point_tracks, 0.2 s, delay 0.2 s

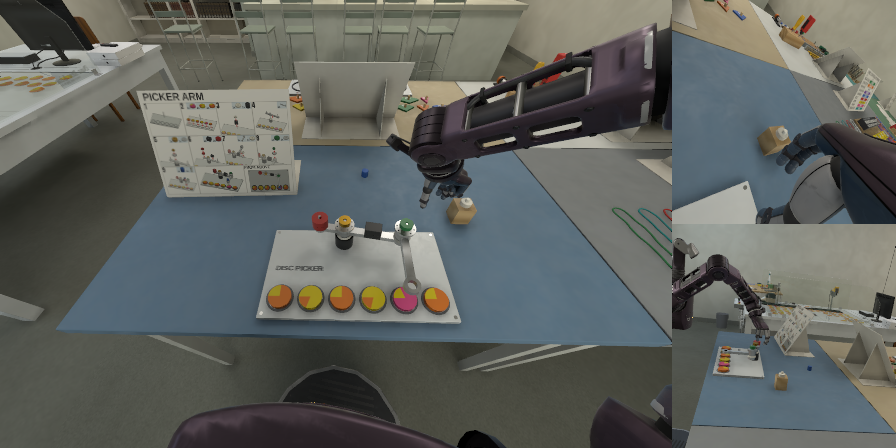R 211 -56 487, 0 64 77, 83 -43 35, 44, tips 12 11 105, 20 67 105, 5 67 105, -8 34 55, -18 33 49. Base. Camera 512, 0 -63 -78
0: (455.3, 147.8, 0.394)
1: (422.1, 203.0, 0.475)
2: (442.0, 191.7, 0.498)
3: (0.012, 0.011, 0.105)
4: (0.020, 0.067, 0.105)
5: (0.005, 0.067, 0.105)
6: (-0.008, 0.034, 0.055)
7: (-0.018, 0.033, 0.049)
base: (0.000, 0.000, 0.000)

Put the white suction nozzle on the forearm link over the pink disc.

0: (489.6, 133.2, 0.426)
1: (458.5, 189.9, 0.502)
2: (465.2, 174.7, 0.536)
3: (0.012, 0.011, 0.104)
7: (-0.017, 0.033, 0.050)
